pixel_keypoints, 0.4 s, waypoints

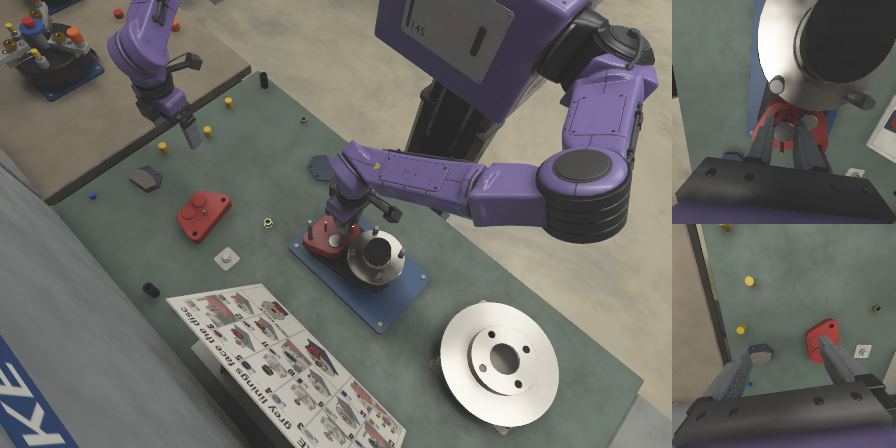R -341 -201 878, -4 44 90, 83 52 -21, 93. L 25 -4 880, -4 44 90, -69 63 -34, 28. Base. Camera 888, 5 -44 -90

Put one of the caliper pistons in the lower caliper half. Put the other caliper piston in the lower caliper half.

R322298500 L516457508505507509517491505 B500500500
